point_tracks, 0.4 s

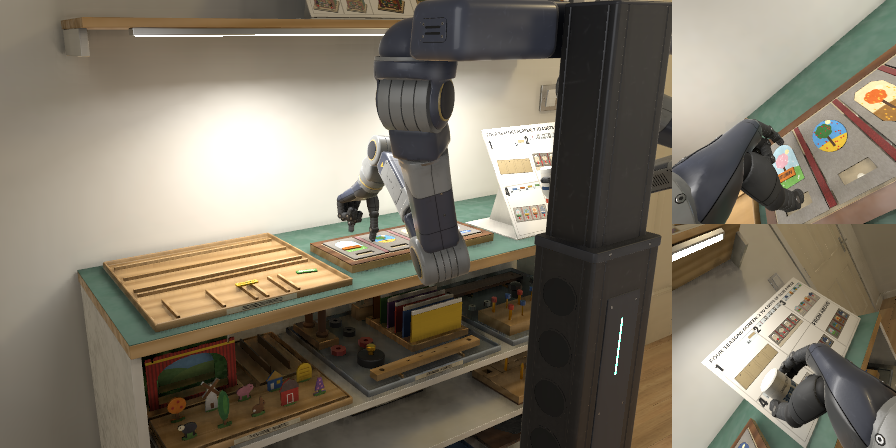R 530 -114 1587, -81 8 59, 56 -23 80, 32, tips 15 22 124, 23 69 125, 6 70 125, -10 42 57, -22 41 53. L 61 17 1506, 1 96 28, 53 23 -82, 49, tips 15 -4 123, 15 -92 126, 7 -44 74, -9 -41 66, -21 -39 60. Base. Camera 1337, -1 -96 -28
0: (599.4, 170.9, 1.516)
1: (545.6, 178.8, 1.566)
2: (551.7, 175.1, 1.607)
3: (0.015, 0.022, 0.124)
4: (0.023, 0.069, 0.125)
5: (0.006, 0.070, 0.125)
6: (-0.010, 0.042, 0.057)
7: (-0.022, 0.041, 0.053)
10: (361.0, 180.3, 1.473)
11: (369.1, 233.8, 1.478)
12: (352.7, 226.8, 1.534)
13: (0.015, -0.004, 0.123)
14: (0.015, -0.092, 0.126)
15: (0.007, -0.044, 0.074)
16: (-0.009, -0.041, 0.066)
17: (-0.021, -0.039, 0.060)
base: (0.000, 0.000, 0.000)

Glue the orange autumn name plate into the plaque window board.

0: (599.4, 170.9, 1.516)
1: (546.5, 178.2, 1.572)
2: (550.9, 175.6, 1.602)
3: (0.015, 0.029, 0.123)
4: (0.022, 0.065, 0.125)
5: (0.007, 0.066, 0.124)
6: (-0.010, 0.043, 0.057)
7: (-0.021, 0.041, 0.053)
10: (352.5, 185.8, 1.462)
11: (357.5, 238.4, 1.477)
12: (347.7, 233.5, 1.514)
13: (0.016, -0.023, 0.107)
14: (0.016, -0.075, 0.108)
